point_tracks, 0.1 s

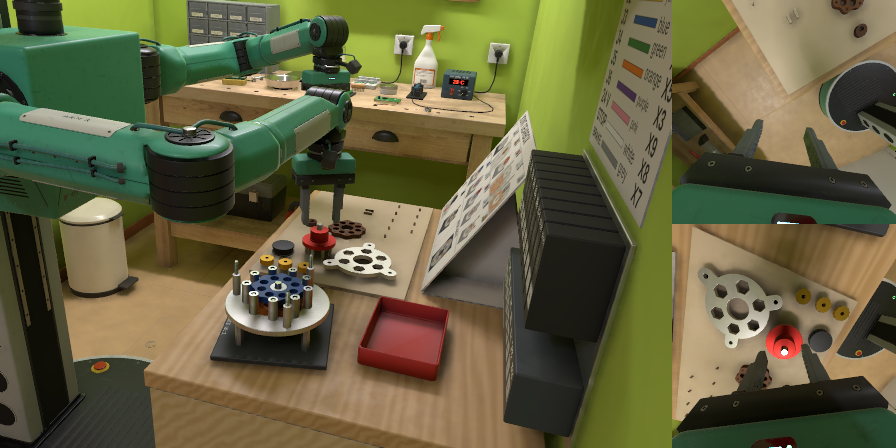R -29 -14 1055, -6 91 40, -96 6 -28, 50. L -29 -254 1354, -6 91 41, -84 17 -52, 60. Camera 503, 6 -91 -41
0: (323.0, 155.6, 1.007)
1: (337.2, 214.7, 1.065)
2: (302.0, 216.8, 1.046)
10: (325.8, 69.9, 1.305)
11: (309.0, 121.1, 1.333)
12: (336.7, 118.6, 1.374)

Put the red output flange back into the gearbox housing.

0: (322.3, 159.7, 1.011)
1: (336.4, 218.4, 1.069)
2: (301.3, 220.5, 1.049)
